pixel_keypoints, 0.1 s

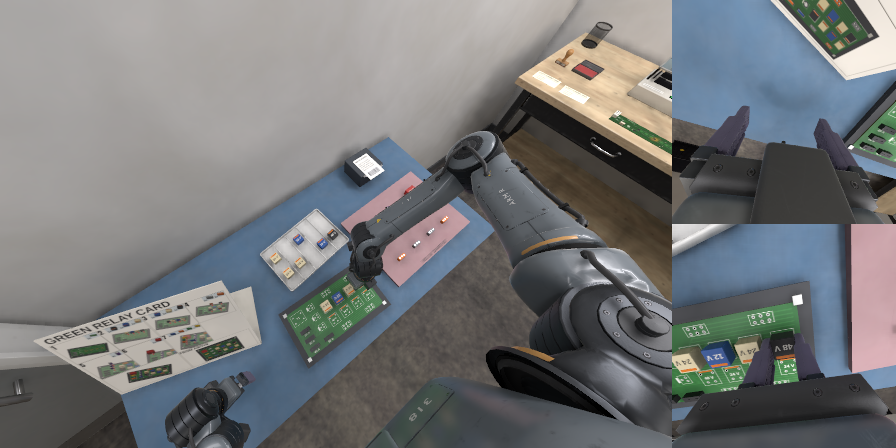R 84 196 835, 0 44 90, 82 -51 25, 30. L -268 450 647, 0 44 90, 68 -66 32, 94. Base. Camera 1738, 0 -43 -90

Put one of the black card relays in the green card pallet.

R527571505518589506528580503 L378767500 B500500500
